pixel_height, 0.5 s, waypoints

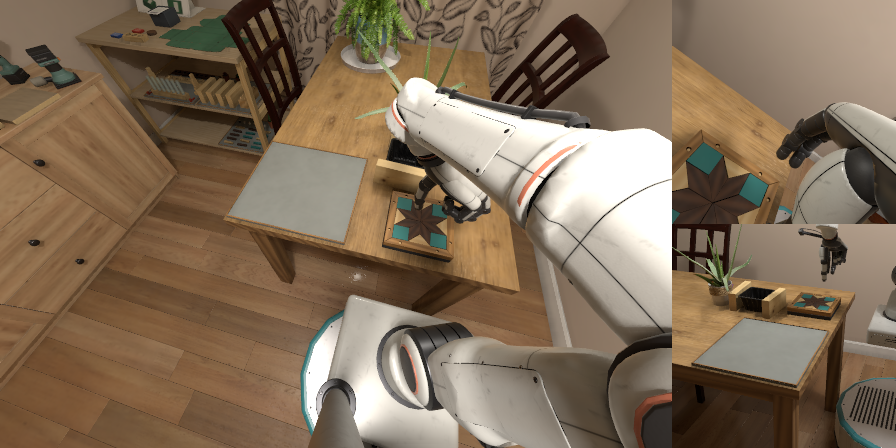R 271 485 346, 1 100 0, 97 -1 -25, 86, tips 21 13 177, 34 120 178, 9 120 178, -14 56 91, -30 54 82. Base. Camera 668, 0 85 52, 100 0 0

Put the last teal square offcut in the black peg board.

R420200185500500501501t500499500i500500500m500501500r500501503l500501503 B500500500
